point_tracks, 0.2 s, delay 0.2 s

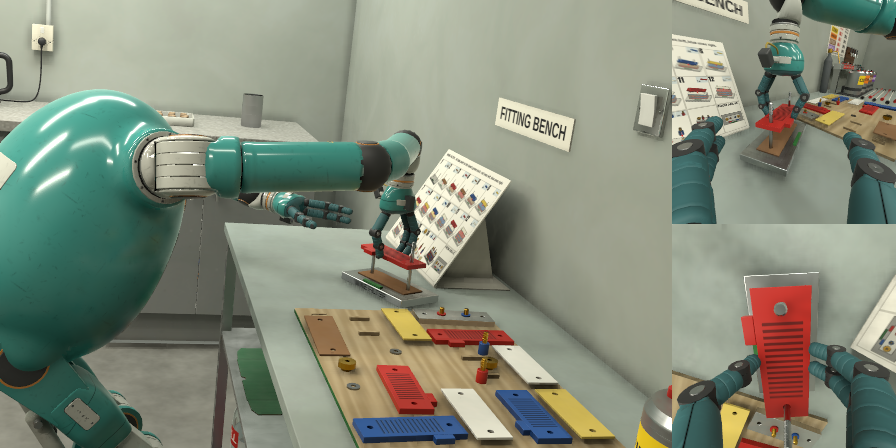R 124 58 1860, -11 97 24, 79 -6 61, 51, tips 0 -34 146, 12 34 147, -12 34 147. L -16 -10 1933, 82 30 -48, -54 15 -83, 126, tips 0 75 145, 12 -74 147, -12 -74 147. Base. Camera 583, 11 -97 -24
0: (397.5, 196.8, 1.832)
1: (378.7, 250.5, 1.839)
2: (402.6, 247.9, 1.882)
3: (0.000, -0.034, 0.146)
4: (0.012, 0.034, 0.147)
5: (-0.012, 0.034, 0.147)
10: (286.7, 203.9, 1.990)
11: (310.2, 223.5, 1.872)
12: (344.6, 214.4, 1.993)
13: (0.000, 0.075, 0.145)
14: (0.012, -0.074, 0.147)
15: (-0.012, -0.074, 0.147)
base: (0.000, 0.000, 0.000)

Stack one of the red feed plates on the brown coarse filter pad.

0: (397.4, 201.0, 1.834)
1: (381.1, 254.4, 1.845)
2: (400.1, 252.2, 1.879)
3: (0.000, -0.022, 0.143)
4: (0.012, 0.025, 0.145)
5: (-0.012, 0.024, 0.146)
10: (286.6, 203.9, 1.990)
11: (310.2, 223.5, 1.872)
12: (344.6, 214.4, 1.993)
